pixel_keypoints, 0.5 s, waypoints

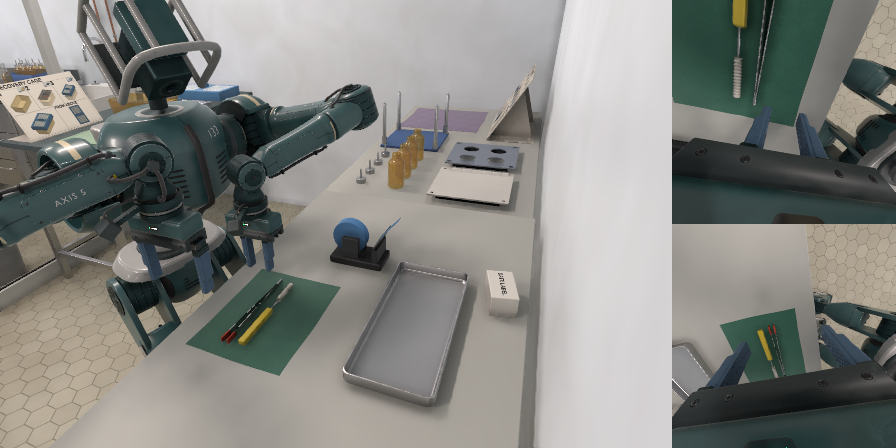R -257 89 715, 5 88 48, -91 -15 38, 99. L -164 84 941, 5 88 48, -91 -15 38, 36. Base. Camera 1440, -5 -88 -48

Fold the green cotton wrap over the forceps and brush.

R336519548372616554334601535 L416483500413552500435559500 B500500500
